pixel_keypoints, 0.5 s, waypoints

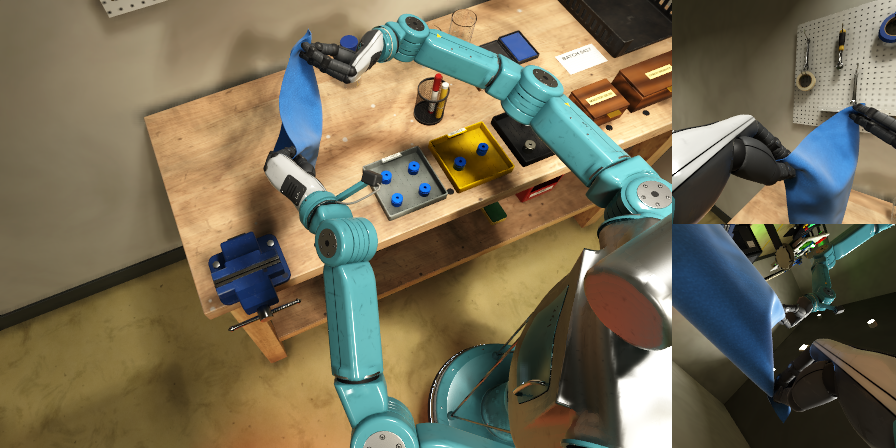R -49 -301 833, -94 -17 -29, 1 85 -53, 0, tips 11 42 124, 22 48 125, 2 51 127. L -71 -118 819, 1 -46 89, 90 39 19, 0, tips 12 -42 125, 21 -48 125, 5 -51 125. Camera 1919, -3 -45 -89

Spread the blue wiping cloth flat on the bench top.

R505262489443228529440234525t509536481i496475486m504484491 L431400452432379465419370458t508462479i496524486m500513493
